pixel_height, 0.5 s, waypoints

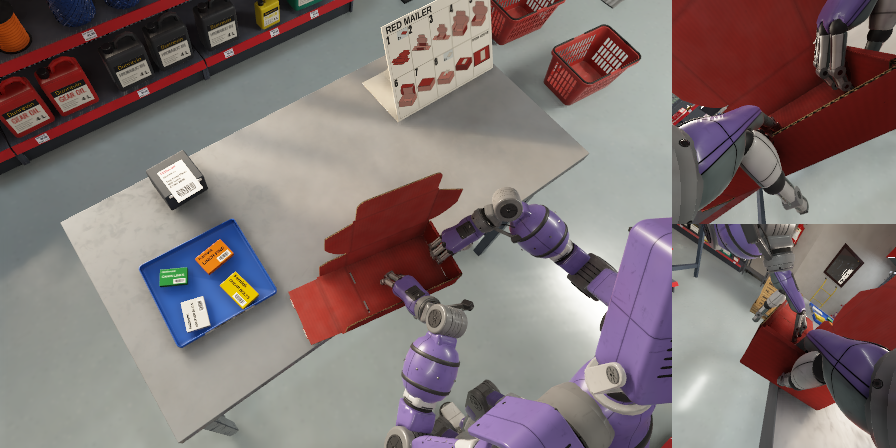R 371 1204 492, -12 99 -6, -90 -14 -42, 4, tips 15 50 123, 21 69 125, 5 69 125, -12 70 120. L 251 1224 382, -6 99 9, 53 11 -84, 96, tips 15 12 123, 21 -106 124, 4 -106 125, -13 -107 122. Base. Camera 1235, 5 90 43, 100 -6 0

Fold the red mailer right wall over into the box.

R445255031501501500496t501524487i499492498m500490496r500494498 L405294035495500496500t500501501i500500500m502513502r500500500 B500500500
